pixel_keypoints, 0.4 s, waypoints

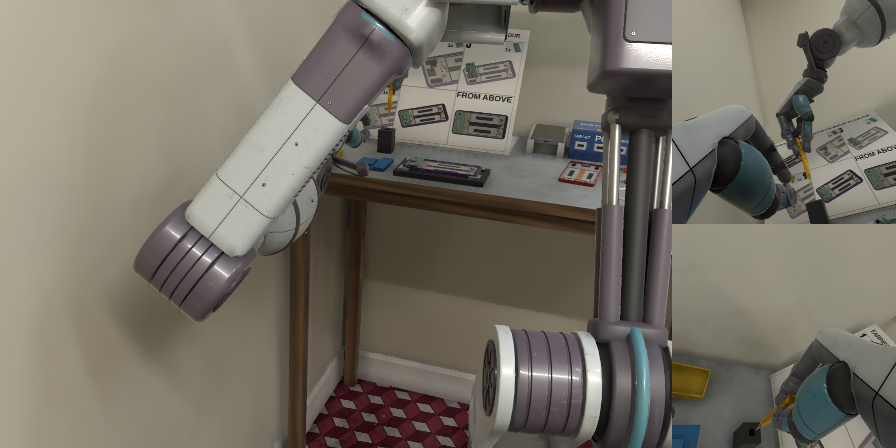R 125 -315 1553, -11 90 41, -68 -37 63, 0, tips 21 47 153, 26 70 155, 9 56 79. L 57 -200 1461, 43 5 90, 1 100 -6, 0, tips 22 -45 154, 25 -71 155, 9 -54 93. Base. Camera 1254, 3 -93 -37

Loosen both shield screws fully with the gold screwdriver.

R564197497559282496553278498t504518494i502481492m500500502 L502338500526363500526345500t500500500i500500501m500500500 B500500500
